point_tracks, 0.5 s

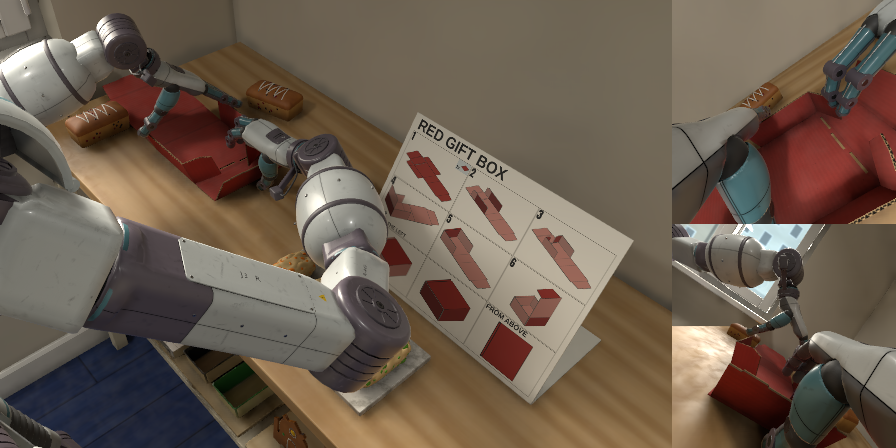R -182 -130 1436, -38 30 87, -54 -84 5, 87, tips 21 4 154, 30 112 155, 6 112 154. L -326 -210 1510, -7 78 63, -76 37 -54, 119, tips -4 33 138, 37 -181 115, 6 -189 127. Base. Camera 938, 0 -73 -68
0: (264.9, 137.4, 1.331)
1: (261.8, 182.4, 1.433)
2: (234.3, 139.8, 1.438)
3: (0.021, 0.004, 0.154)
4: (0.030, 0.112, 0.155)
5: (0.006, 0.112, 0.154)
10: (182.8, 77.7, 1.434)
11: (158.2, 136.7, 1.472)
12: (213.7, 118.3, 1.547)
13: (-0.004, 0.033, 0.138)
14: (0.037, -0.181, 0.115)
15: (0.006, -0.189, 0.127)
base: (0.000, 0.000, 0.000)

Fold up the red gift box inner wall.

0: (264.9, 137.7, 1.332)
1: (261.8, 182.8, 1.434)
2: (234.1, 139.8, 1.439)
3: (0.022, 0.003, 0.153)
10: (183.9, 81.0, 1.440)
11: (161.2, 140.0, 1.482)
12: (216.0, 119.5, 1.554)
13: (-0.004, 0.034, 0.137)
14: (0.039, -0.184, 0.112)
15: (0.006, -0.196, 0.118)
